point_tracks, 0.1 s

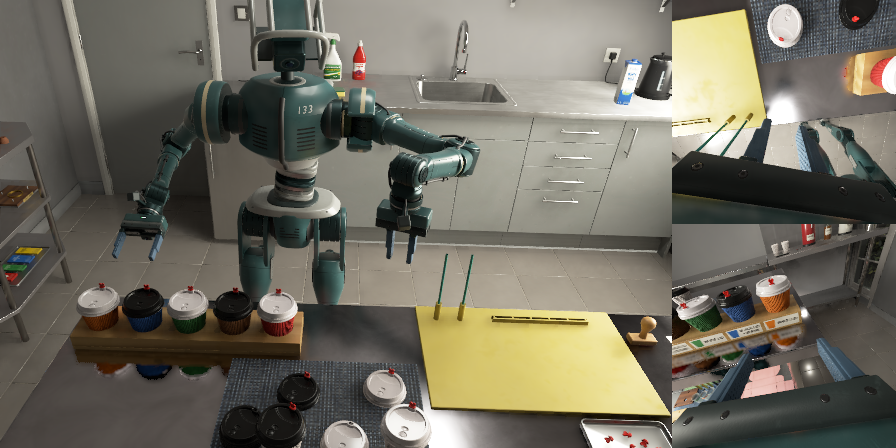R -542 81 1408, -8 80 -60, -100 -7 5, 89. L 142 69 1168, -3 86 52, -93 -21 30, 35. Base. Camera 898, 3 -85 -52
0: (146.4, 217.9, 1.480)
1: (152.9, 254.6, 1.405)
2: (113.4, 251.9, 1.411)
10: (404.0, 207.2, 1.107)
11: (387.1, 251.3, 1.177)
12: (410.8, 257.0, 1.160)
base: (0.000, 0.000, 0.000)

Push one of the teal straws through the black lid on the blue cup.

0: (146.4, 217.9, 1.480)
1: (152.9, 254.7, 1.405)
2: (113.4, 251.9, 1.411)
10: (408.0, 205.2, 1.108)
11: (390.8, 249.6, 1.178)
12: (414.7, 254.9, 1.162)
